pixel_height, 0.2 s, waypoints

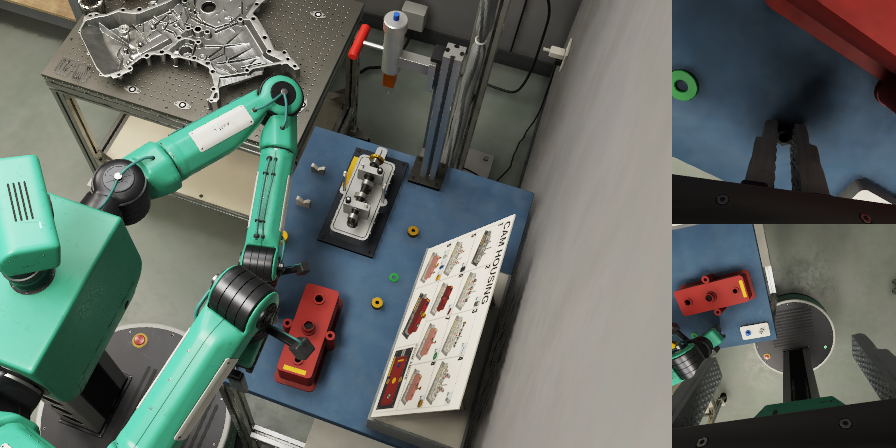R -117 1148 398, 0 100 0, -34 0 -94, 110. L -150 1657 693, 0 100 0, 5 0 -100, 12. Base. Camera 1672, 1 88 48, 100 -1 0

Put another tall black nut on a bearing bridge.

R255350524500500500500 L267296034500495500488 B500500500
